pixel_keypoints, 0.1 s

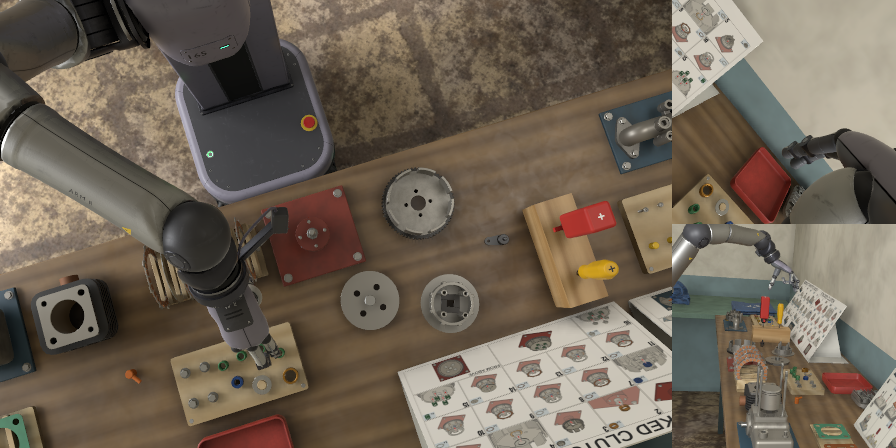R -98 120 766, 0 11 99, 31 94 -11, 81, tips 13 -10 103, 20 89 104, 5 90 105, -9 33 59. Base. Camera 1122, 0 -11 -99

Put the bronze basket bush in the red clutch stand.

R408646500411582500434695500t500500500i500500500m500500500r500500497 B500500500
